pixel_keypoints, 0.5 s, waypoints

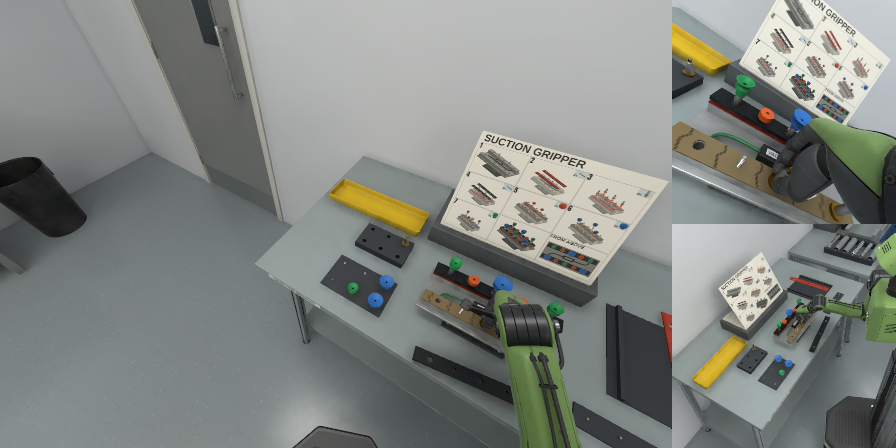R 359 229 652, 0 67 74, 64 -57 51, 5, tips 15 37 125, 24 56 126, 6 58 125, -10 40 60. Base. Camera 1597, 0 -67 -74

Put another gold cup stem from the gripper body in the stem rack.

R679598466653639474656631468t501509497i499496499m500495498r500501499 B500500500
